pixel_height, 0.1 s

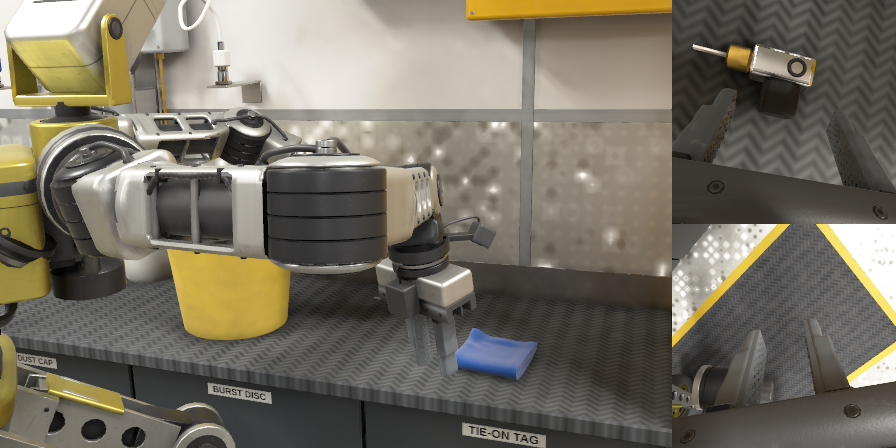R 102 378 840, 14 98 11, 61 0 -79, 31. L 126 482 1435, 22 81 55, 93 0 -36, 72. Camera 561, -1 24 97, 100 4 0

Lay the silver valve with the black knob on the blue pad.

R434358183 L409284073500500500500
